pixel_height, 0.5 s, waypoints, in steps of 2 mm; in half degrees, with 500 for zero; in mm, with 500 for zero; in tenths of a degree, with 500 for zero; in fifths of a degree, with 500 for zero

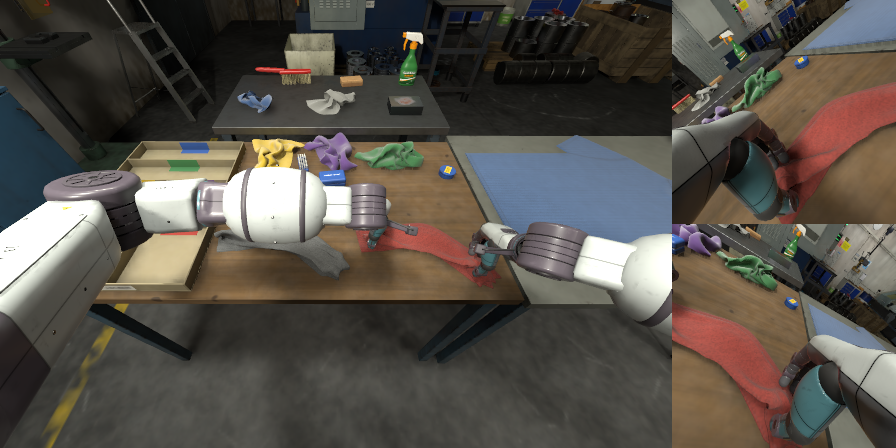R 376 582 354, -1 100 0, 29 1 96, 44, tips 21 26 153, 30 90 155, 6 90 155. L 111 582 442, 0 100 -1, -29 -1 -96, 44, tips 22 -25 154, 30 -90 155, 6 -90 155. Base. Head 0 50. Camera 1407, 0 77 64, 100 0 0

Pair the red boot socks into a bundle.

R483253432500489500501t500500500i500500500m500500500 L374222439500500500499t500500500i500500500m500500500 B500500500 E499500
